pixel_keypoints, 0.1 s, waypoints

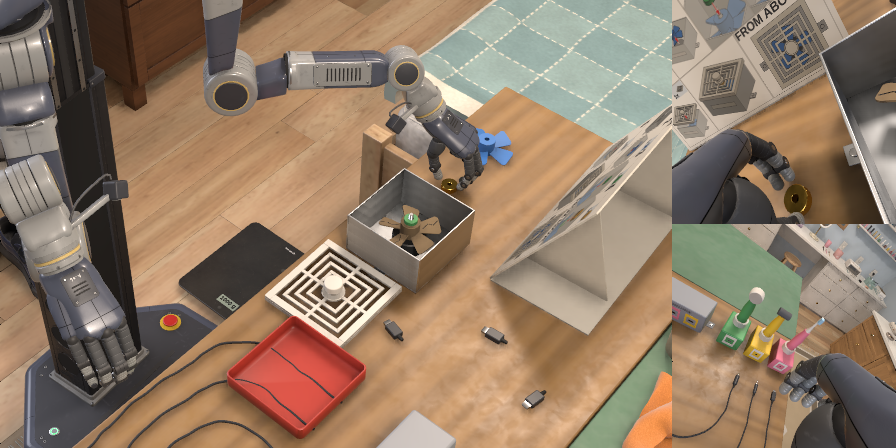R -292 160 1431, -2 68 73, 61 59 -53, 62, tips 14 8 125, 21 85 125, 4 86 125, -12 86 122, -28 88 109. L 211 -85 2056, -2 68 73, -92 -30 26, 30, tips 14 -24 124, 23 -69 125, 6 -68 125, -10 -43 56, -22 -42 51. Base. Camera 1465, 2 -68 -73

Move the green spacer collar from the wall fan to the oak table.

R259596500256653501290718499t500500500i500500500m500500500r500501500 L622325481600394483630408482t500504500i500496500m500495500r500502506l500502504 B500500500
